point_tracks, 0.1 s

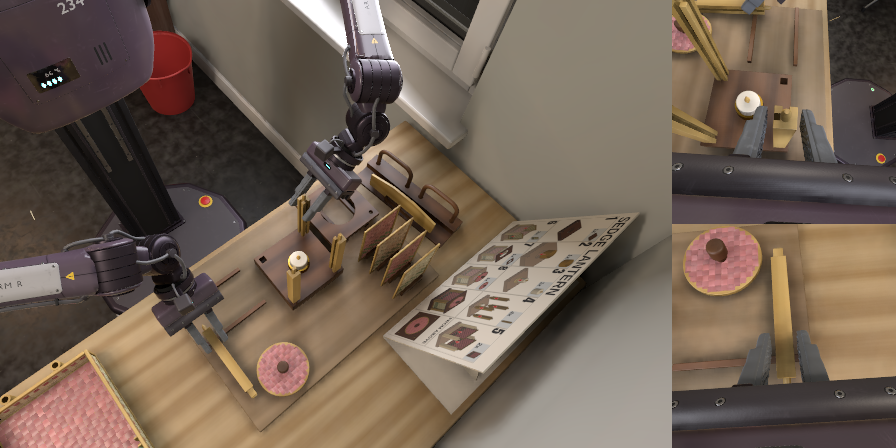R -230 219 885, 36 80 48, -76 55 -35, 25. L -66 -32 914, -58 71 39, -64 -70 31, 32. Base. Camera 943, 7 -46 -89
0: (180.1, 292.6, 0.827)
1: (222.9, 331.7, 0.893)
2: (202.5, 346.9, 0.877)
10: (337.4, 159.8, 0.867)
11: (293.1, 197.5, 0.922)
12: (309.6, 216.1, 0.906)
base: (0.000, 0.000, 0.000)

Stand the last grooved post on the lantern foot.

0: (181.1, 294.7, 0.834)
1: (223.6, 333.4, 0.899)
2: (203.4, 348.5, 0.883)
10: (337.3, 159.7, 0.867)
11: (293.0, 197.4, 0.922)
12: (309.5, 216.0, 0.906)
